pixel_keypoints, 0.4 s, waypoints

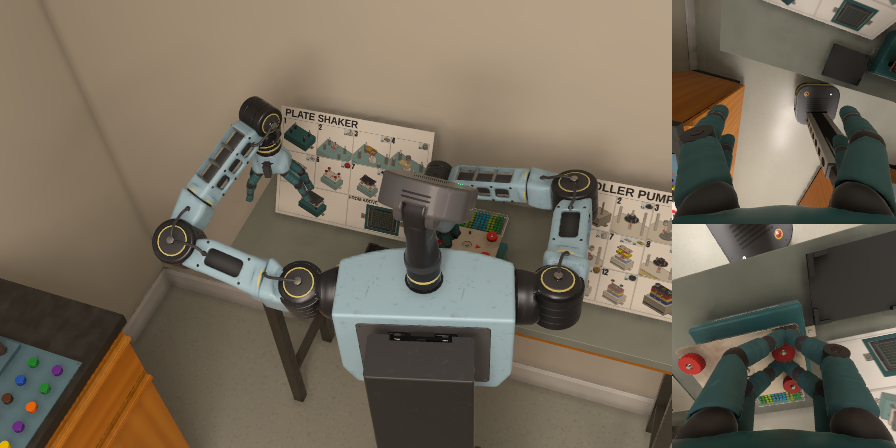R 253 46 1975, 13 65 75, -81 -36 45, 0, tips 19 -2 129, 19 6 131, -19 4 130, -19 -5 131. L -127 -74 1819, 12 66 74, 98 1 -18, 112, tips 19 66 131, 19 -66 131, -19 -66 131, -19 66 131. Base. Camera 1638, -12 -65 -75

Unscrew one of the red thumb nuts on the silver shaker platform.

R601478500606533498599521503t500489502i500507501m500509501r500492501 L433392500471450500415449500 B500500500
